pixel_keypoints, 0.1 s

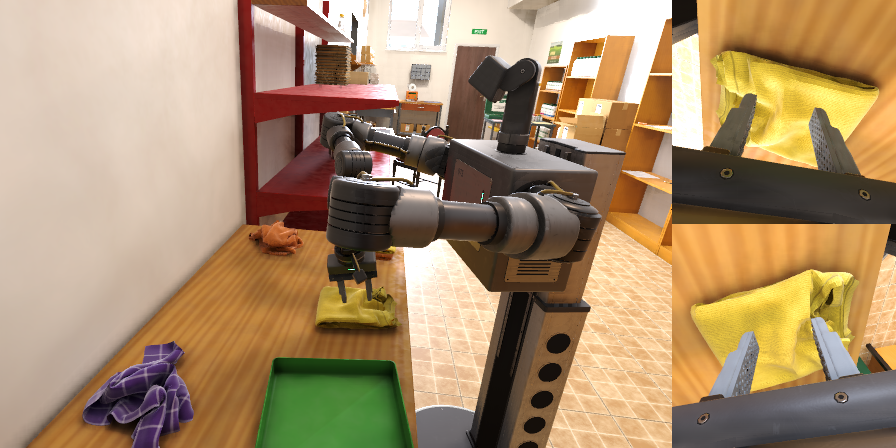R 62 123 1122, 7 98 17, 100 -7 -4, 50. L 51 176 984, 14 82 55, -99 10 9, 50. Base. Camera 1414, 4 -93 -36

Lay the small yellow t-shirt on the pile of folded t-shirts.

R502504501493568501518566500 L496549509488607508517603508
